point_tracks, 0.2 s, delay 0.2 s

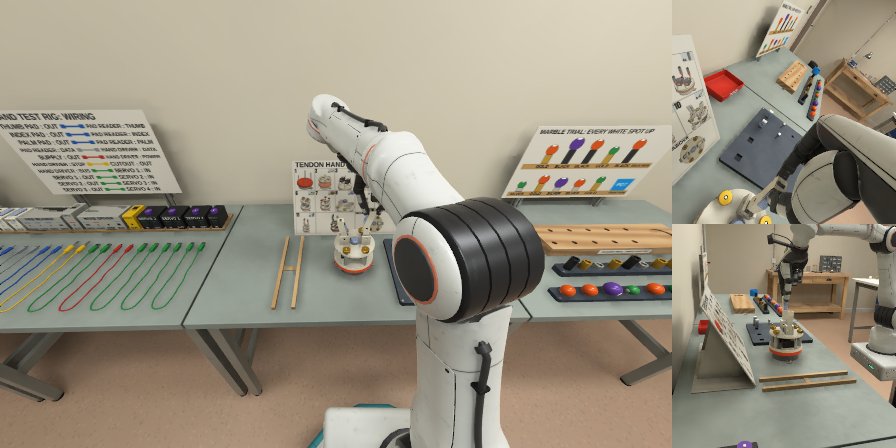R 112 -43 689, -1 78 62, 100 -1 3, 5, tips 23 47 176, 22 83 178, 9 64 89, -15 61 80, -31 59 72. Base. Camera 620, 0 -78 -62
0: (377.3, 171.6, 0.615)
1: (368.0, 208.6, 0.689)
2: (376.4, 208.6, 0.690)
3: (0.023, 0.047, 0.176)
4: (0.022, 0.083, 0.178)
5: (0.009, 0.064, 0.089)
6: (-0.015, 0.061, 0.080)
7: (-0.031, 0.059, 0.072)
base: (0.000, 0.000, 0.000)

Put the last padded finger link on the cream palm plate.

0: (376.4, 172.5, 0.619)
1: (368.8, 209.3, 0.693)
2: (375.4, 209.1, 0.694)
3: (0.024, 0.063, 0.171)
4: (0.025, 0.069, 0.173)
5: (0.009, 0.065, 0.089)
7: (-0.030, 0.059, 0.073)
